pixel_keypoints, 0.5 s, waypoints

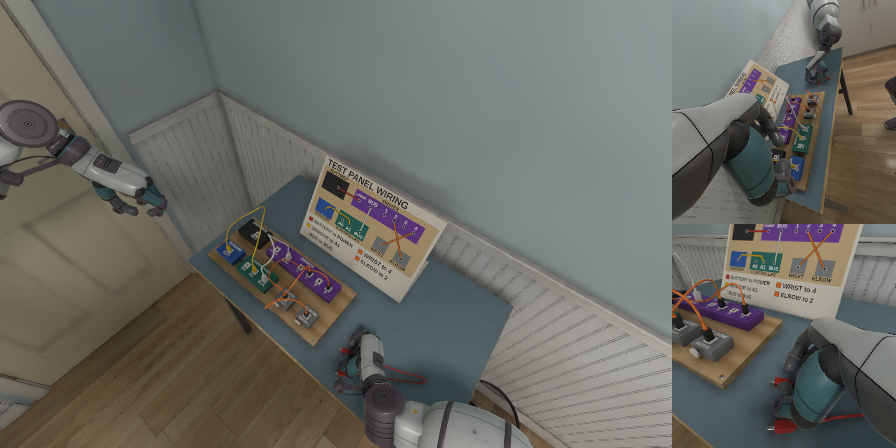R 33 354 864, -46 30 83, 47 -72 52, 7, tips 24 39 133, 27 78 135, 9 54 93. L -448 -24 725, -4 60 80, -100 -3 -2, 10, tips 24 -37 133, 26 -80 135, 9 -54 93. Base. Camera 910, 3 -61 -80

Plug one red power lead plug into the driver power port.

R532693512507696512512682512t500501500i500499500m500500499 L283428500304483500314484500t500500500i499499500m500499499 B500500500
